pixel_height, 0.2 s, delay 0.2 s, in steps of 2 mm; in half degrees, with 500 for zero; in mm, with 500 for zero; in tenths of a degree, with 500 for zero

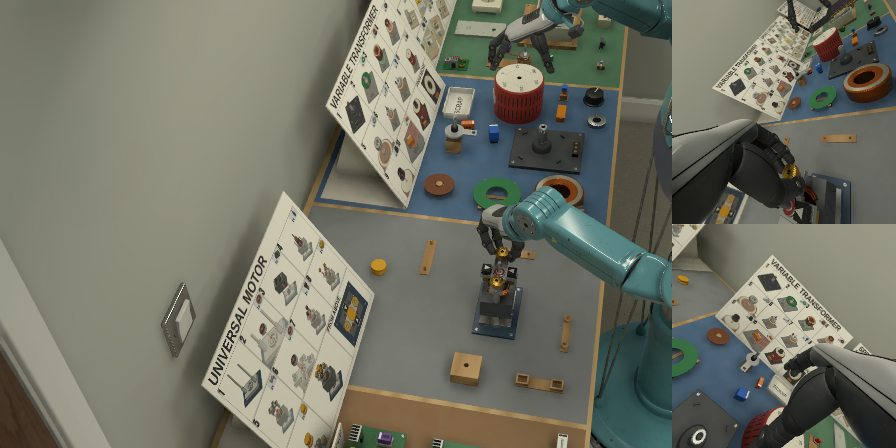R 271 1231 1597, 0 100 0, -97 0 26, 96, tips 15 -12 123, 21 106 124, 4 106 125. L 176 1296 1142, -1 100 0, 54 1 -84, 20, tips 21 -28 123, 24 -63 125, 5 -61 125. Base. Camera 2280, -7 72 69, 100 10 0

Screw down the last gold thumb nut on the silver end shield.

R521065524 L501250492500500500512t494504501i500494500m501491501
